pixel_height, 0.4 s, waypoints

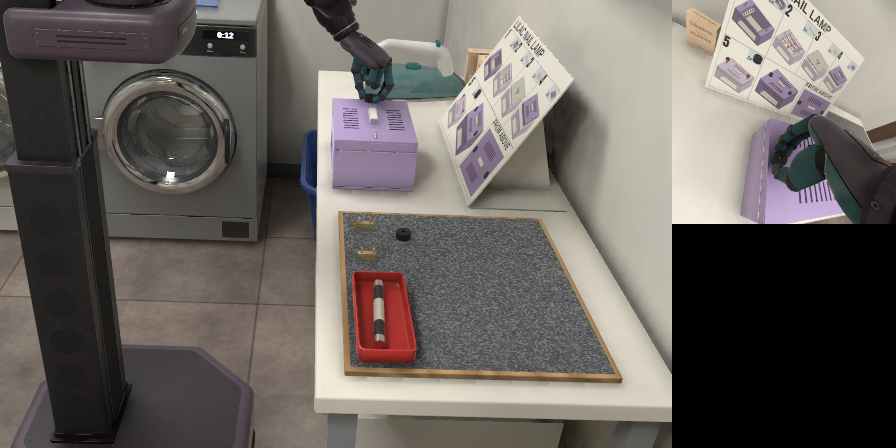R 103 559 1514, 1 100 1, 94 -1 -35, 17, tips 15 29 124, 24 61 125, 6 61 125, -10 43 56, -22 41 51. Base. Camera 685, 3 50 86, 100 -5 0

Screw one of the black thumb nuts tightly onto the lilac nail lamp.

R370094125500612501486t504521493i498490497m500492496r500500500l500500500 B500500500
